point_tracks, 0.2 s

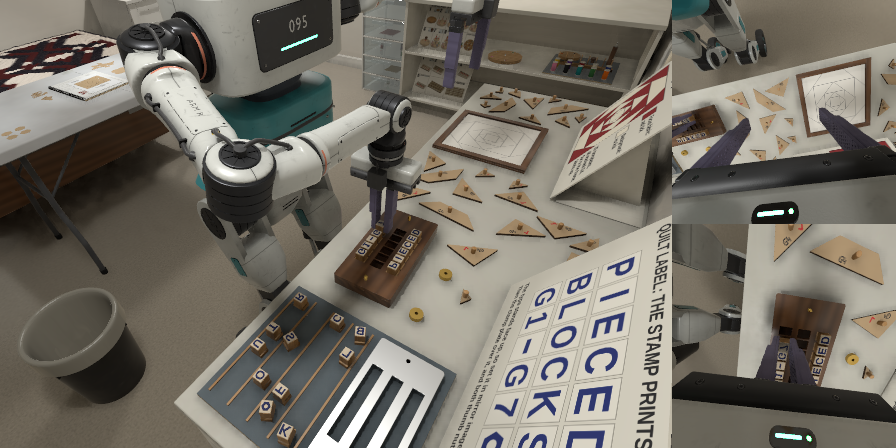R 99 -1 819, 4 74 68, 85 34 -41, 18. L 299 -359 896, 4 74 67, 63 -54 56, 128. Base. Camera 1387, -4 -74 -67
0: (383.8, 177.2, 0.737)
1: (373.2, 219.7, 0.826)
2: (389.0, 225.7, 0.811)
10: (471.8, 15.1, 0.815)
11: (474.9, 61.8, 0.937)
12: (446.9, 81.7, 0.855)
base: (0.000, 0.000, 0.000)

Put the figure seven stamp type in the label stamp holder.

0: (383.4, 178.4, 0.739)
1: (374.5, 221.3, 0.826)
2: (387.0, 226.0, 0.814)
